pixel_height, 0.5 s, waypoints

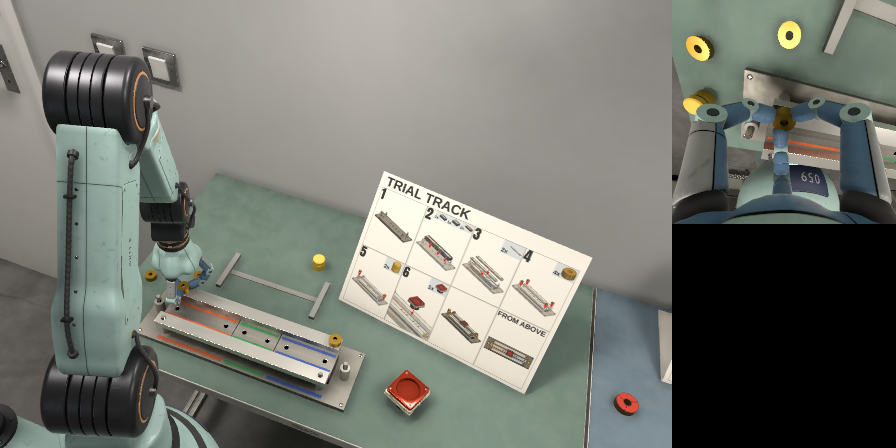R -257 955 724, 0 100 0, 81 0 -58, 18, tips 0 -18 132, 16 8 132, -15 4 132. Base. Camera 1011, 4 71 70, 100 -6 0

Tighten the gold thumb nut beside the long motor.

R183289055500511501485t500512492i480494487m514494490 B500500500
